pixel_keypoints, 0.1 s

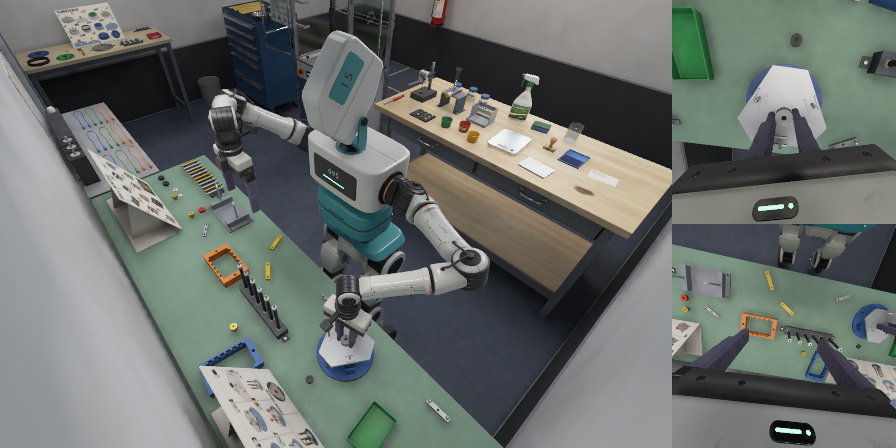R -286 -83 1069, 0 71 71, 68 52 -52, 128. L 31 350 1058, 0 71 71, -84 -39 39, 31. Base. Camera 1935, 0 -70 -71

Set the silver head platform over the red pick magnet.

R399410500 L510643509506670503511676514 B500500500
